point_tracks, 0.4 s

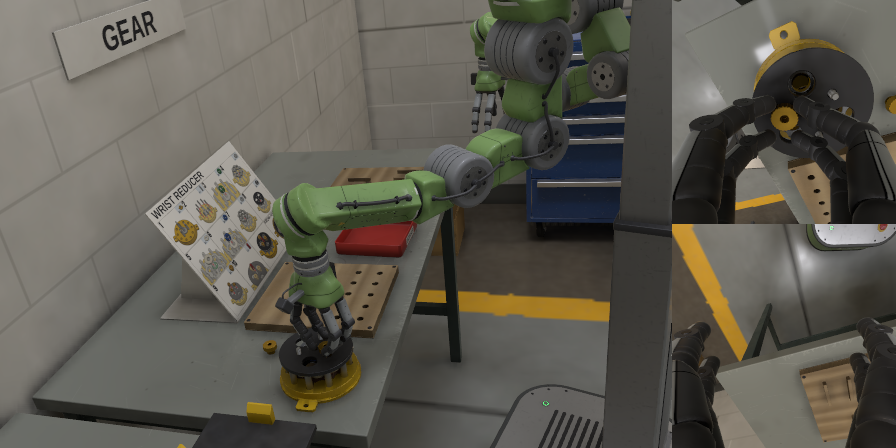R 441 -295 1860, 14 89 44, -54 44 -72, 126, tips 18 -74 147, 18 74 147, -18 74 147, -18 -74 147. L -19 205 1149, 14 89 44, -77 -18 61, 15, tips 18 15 146, 18 -15 146, -18 -15 147, -18 15 147. Base. Camera 761, -14 -89 -44
0: (488.6, 77.7, 1.807)
1: (499.1, 111.1, 1.913)
2: (480.4, 127.8, 1.807)
3: (0.018, -0.074, 0.147)
4: (0.018, 0.074, 0.147)
5: (-0.018, 0.074, 0.147)
6: (-0.018, -0.074, 0.147)
10: (313.7, 281.9, 1.096)
11: (316.8, 336.8, 1.159)
12: (331.8, 342.5, 1.138)
13: (0.018, 0.015, 0.146)
14: (0.018, -0.015, 0.146)
15: (-0.018, -0.015, 0.147)
16: (-0.018, 0.015, 0.147)
base: (0.000, 0.000, 0.000)

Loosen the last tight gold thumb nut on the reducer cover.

10: (314.7, 286.7, 1.101)
11: (323.1, 338.5, 1.169)
12: (326.6, 349.9, 1.138)
13: (0.018, 0.016, 0.146)
14: (0.018, -0.016, 0.146)
